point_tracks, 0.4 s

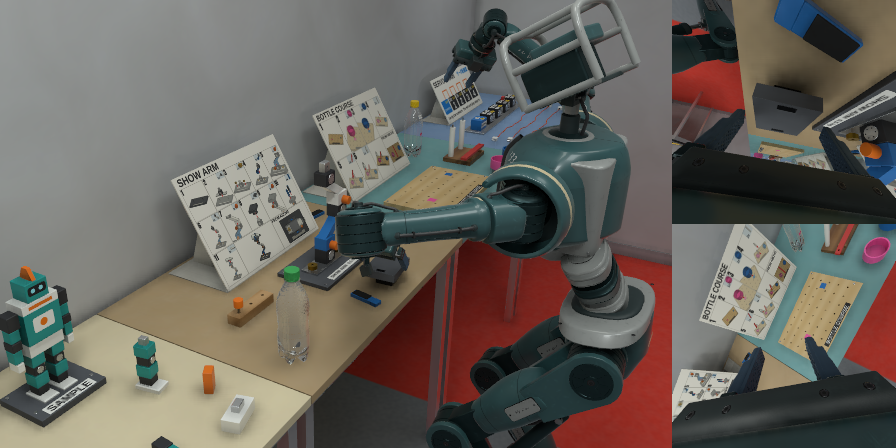R 347 -408 1979, -33 54 77, 95 20 26, 58. L 114 88 1702, 28 45 85, -90 -19 39, 104. Base. Camera 861, 0 -91 -42
0: (477.6, 47.9, 1.886)
1: (444.8, 75.7, 1.969)
2: (469.4, 82.5, 1.989)
10: (370.4, 237.9, 1.600)
11: (358.5, 254.1, 1.726)
12: (405.8, 264.5, 1.677)
base: (0.000, 0.000, 0.000)

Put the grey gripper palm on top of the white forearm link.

10: (374.2, 243.1, 1.621)
11: (362.3, 258.8, 1.747)
12: (409.1, 269.2, 1.698)
